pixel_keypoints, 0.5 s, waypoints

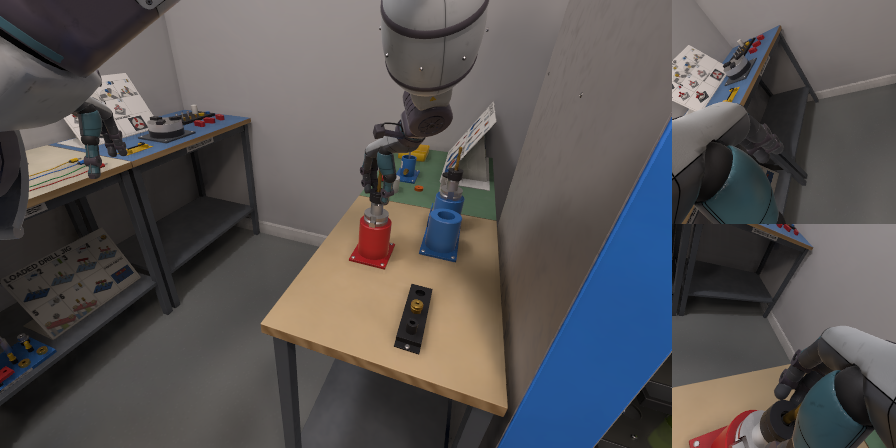R 106 -82 823, -2 86 51, -36 -48 80, 47, tips 21 24 153, 33 92 155, 9 92 155. L -520 -147 747, -2 86 51, 20 50 -84, 119, tips 21 13 152, 30 -130 154, 6 -130 154. Base. Camera 538, 2 -86 -51

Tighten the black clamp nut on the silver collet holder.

R546379501546457506536443496t500505500i500495500m500495500 L253320500 B500500500
